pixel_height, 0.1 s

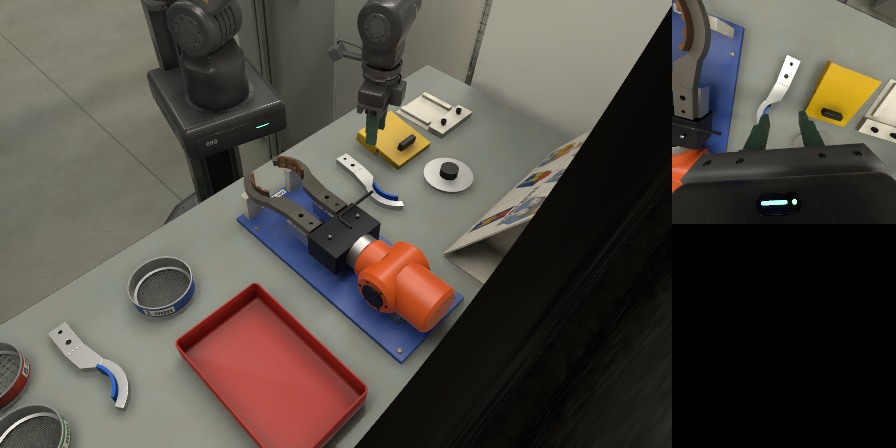R 88 595 750, 0 100 0, 37 0 93, 41. Base. Camera 723, 1 76 65, 100 -2 0

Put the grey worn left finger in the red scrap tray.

R359138133500517501500
